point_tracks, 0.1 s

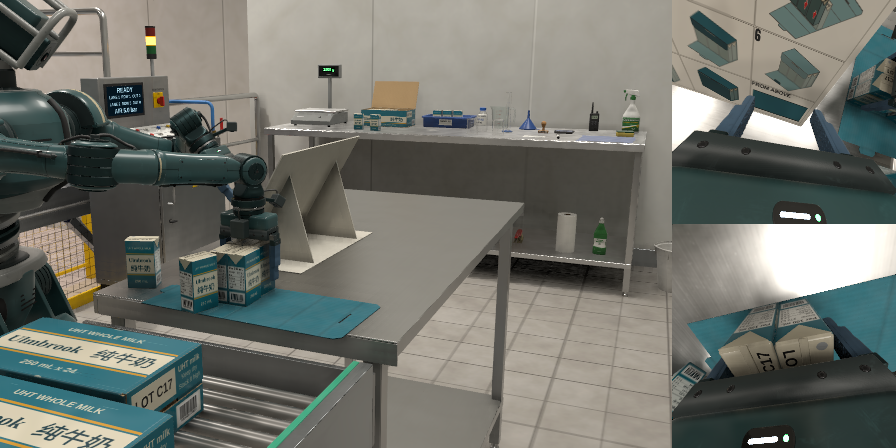R -175 95 1470, 0 97 23, 90 10 -43, 102. L -229 -75 1700, 61 79 -1, -30 22 -93, 78. Base. Camera 471, 0 -97 -23
0: (247.8, 212.1, 1.442)
1: (224.7, 265.5, 1.496)
2: (275.2, 273.1, 1.443)
10: (207.5, 151.6, 1.701)
11: (229.3, 195.4, 1.655)
12: (247.0, 188.0, 1.745)
base: (0.000, 0.000, 0.000)

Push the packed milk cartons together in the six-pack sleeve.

0: (247.8, 212.1, 1.442)
1: (223.2, 265.3, 1.497)
2: (276.8, 273.4, 1.442)
10: (207.7, 151.7, 1.701)
11: (229.4, 195.5, 1.654)
12: (247.1, 188.1, 1.745)
